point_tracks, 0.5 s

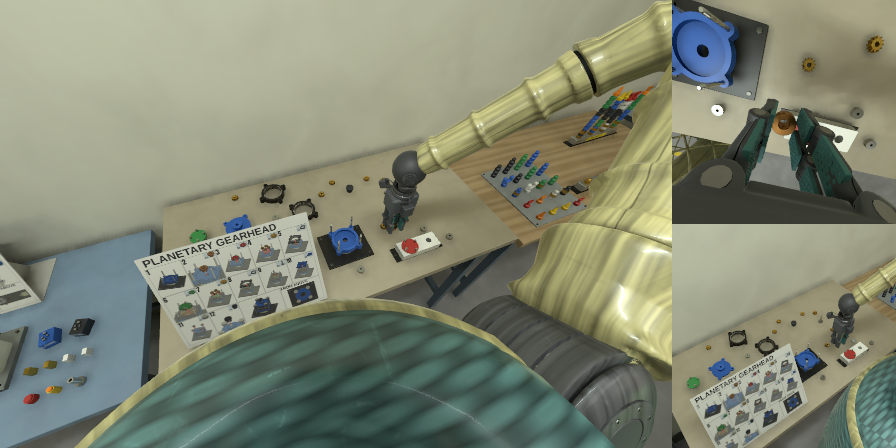R 185 -2 810, 1 59 81, 94 -27 19, 26. Base. Head -21 53. Camera 788, 0 -60 -80
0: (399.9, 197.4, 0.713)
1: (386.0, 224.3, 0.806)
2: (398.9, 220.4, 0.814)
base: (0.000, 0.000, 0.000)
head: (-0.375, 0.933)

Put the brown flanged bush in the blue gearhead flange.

0: (360.4, 193.9, 0.696)
1: (354.3, 220.7, 0.791)
2: (360.3, 218.9, 0.795)
